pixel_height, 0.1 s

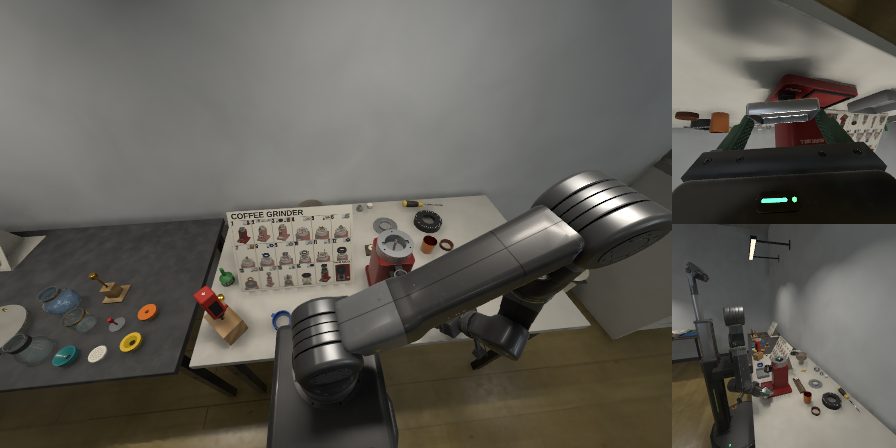R 304 741 341, -41 64 65, -85 0 -53, 89. Base. Camera 816, 0 72 69, 100 0 0

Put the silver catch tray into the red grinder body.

R422308074500517500497 B500500500
